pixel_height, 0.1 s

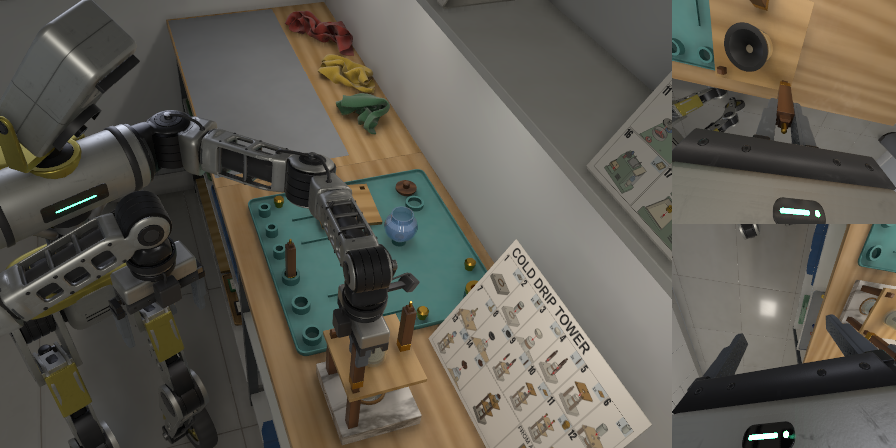R -230 844 658, 0 100 0, 77 0 63, 110. L 73 948 677, 0 100 0, 31 1 -95, 19. Base. Camera 1205, 3 69 72, 100 -4 0

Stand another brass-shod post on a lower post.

R164318361 L358354253500500500482 B500500500
